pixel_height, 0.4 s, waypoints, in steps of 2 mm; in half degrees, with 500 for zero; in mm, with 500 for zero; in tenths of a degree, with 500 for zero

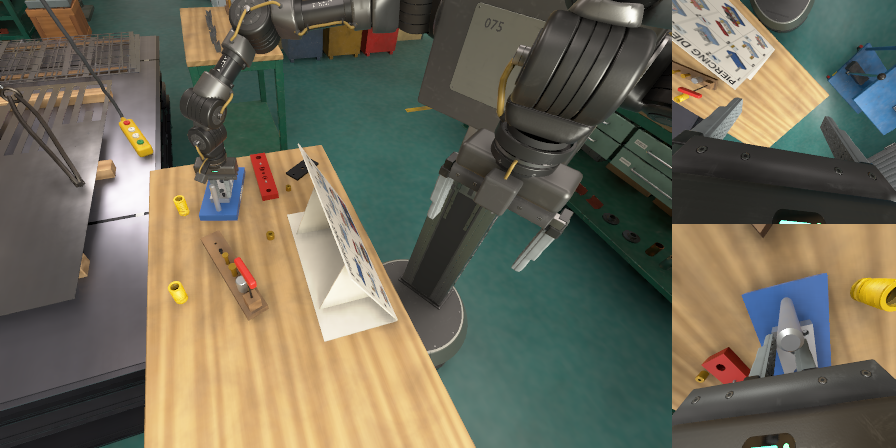R -299 729 738, 0 100 0, -100 0 -7, 24. L 200 317 270, 0 100 0, 75 0 -67, 110. Base. Camera 1635, 5 76 65, 100 -6 0

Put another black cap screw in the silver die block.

R216170497 L476232659 B500500500
